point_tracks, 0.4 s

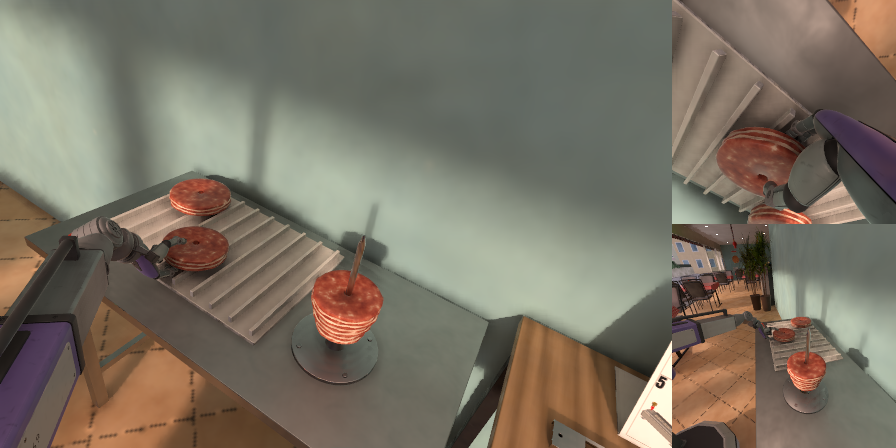R -380 70 956, 45 -29 85, -31 84 45, 54, tips 15 17 122, 24 85 123, 6 88 123, -8 32 78, -18 32 70. Base. Camera 725, 17 -81 -56
0: (135.1, 270.9, 0.854)
1: (180.7, 239.2, 0.939)
2: (176.6, 263.8, 0.972)
3: (0.015, 0.017, 0.122)
4: (0.024, 0.085, 0.123)
5: (0.006, 0.088, 0.123)
6: (-0.008, 0.032, 0.078)
7: (-0.018, 0.032, 0.070)
base: (0.000, 0.000, 0.000)

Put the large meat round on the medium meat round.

0: (134.6, 269.9, 0.855)
1: (178.8, 240.3, 0.943)
2: (177.1, 260.2, 0.968)
3: (0.016, 0.029, 0.119)
4: (0.023, 0.074, 0.123)
5: (0.006, 0.079, 0.122)
6: (-0.008, 0.031, 0.075)
7: (-0.017, 0.032, 0.068)
